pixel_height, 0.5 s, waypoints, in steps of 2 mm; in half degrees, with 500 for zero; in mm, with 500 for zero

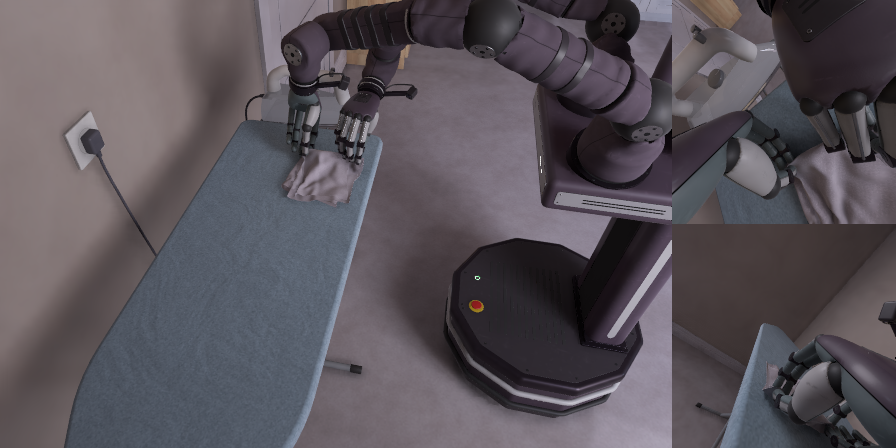R 43 711 924, -21 86 -47, -28 -51 -81, 0, tips 15 39 137, 21 52 140, 4 50 139, -13 48 136, -28 50 121. L -77 710 953, -16 87 -47, -11 -49 -86, 0, tips 16 -39 138, 21 -52 141, 4 -48 140, -13 -44 136, -28 -47 121. Camera 1622, -1 71 71, 100 1 0

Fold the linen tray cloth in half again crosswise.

R357157453t502510496i499492497m500498499r500500500l500500500 L305150453t501488496i499511495m500504498r500500500l500499500
